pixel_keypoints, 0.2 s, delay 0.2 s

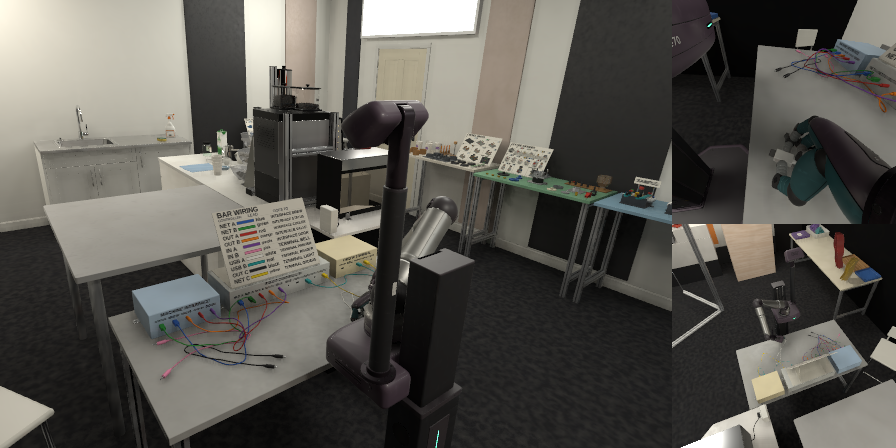R 104 377 1535, 7 99 -13, -97 4 -23, 4, tips 18 33 107, 19 59 109, 6 45 63, -10 43 56, -22 42 51. Base. Camera 901, 4 -94 -34

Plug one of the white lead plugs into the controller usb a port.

R519592524521642513518641516t501506497i501492496m500500500r500500500l500500500 B500500500
